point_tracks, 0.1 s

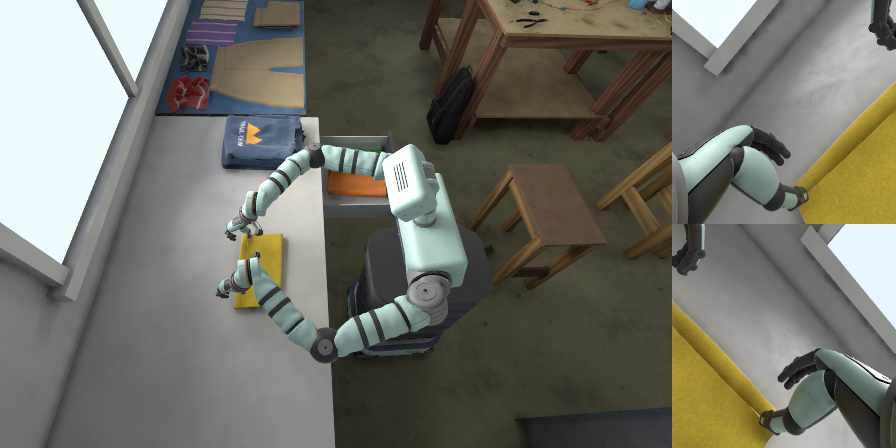R -340 47 1209, 4 53 85, -100 8 0, 40, tips 13 13 104, 18 65 105, 4 66 105. L -330 225 1099, 4 52 85, 100 -8 0, 40, tips 13 -13 104, 18 -65 105, 3 -65 105. Base. Camera 1932, 6 -53 -85
0: (230.1, 218.1, 1.107)
1: (248.6, 235.5, 1.209)
2: (232.0, 236.8, 1.209)
3: (0.013, 0.013, 0.104)
4: (0.018, 0.065, 0.105)
5: (0.004, 0.066, 0.105)
10: (221.7, 277.6, 0.997)
11: (242.9, 291.1, 1.099)
12: (224.7, 292.6, 1.099)
13: (0.013, -0.013, 0.104)
14: (0.018, -0.065, 0.105)
15: (0.003, -0.065, 0.105)
base: (0.000, 0.000, 0.000)

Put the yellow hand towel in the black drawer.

0: (233.2, 220.2, 1.118)
1: (254.3, 237.1, 1.220)
2: (231.9, 238.5, 1.221)
3: (0.013, 0.002, 0.104)
4: (0.018, 0.077, 0.105)
5: (0.004, 0.076, 0.105)
10: (225.2, 279.0, 1.009)
11: (248.9, 292.2, 1.110)
12: (224.9, 293.8, 1.111)
13: (0.013, -0.003, 0.104)
14: (0.018, -0.076, 0.105)
15: (0.003, -0.075, 0.105)
